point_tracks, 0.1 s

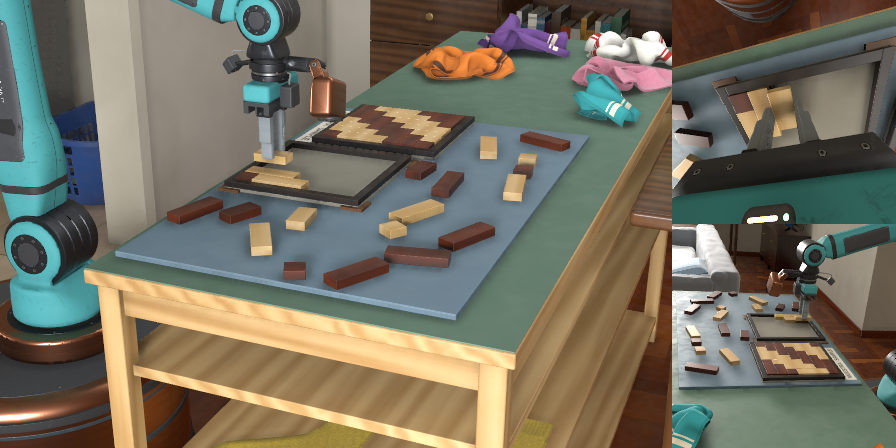R -105 -128 1778, 1 93 38, 41 -35 84, 29. Camera 612, -1 -93 -38
0: (269.8, 77.3, 1.733)
1: (265.6, 151.3, 1.758)
2: (278.9, 143.0, 1.799)

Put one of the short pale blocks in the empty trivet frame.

0: (270.3, 79.1, 1.734)
1: (270.1, 150.6, 1.771)
2: (275.5, 147.1, 1.788)
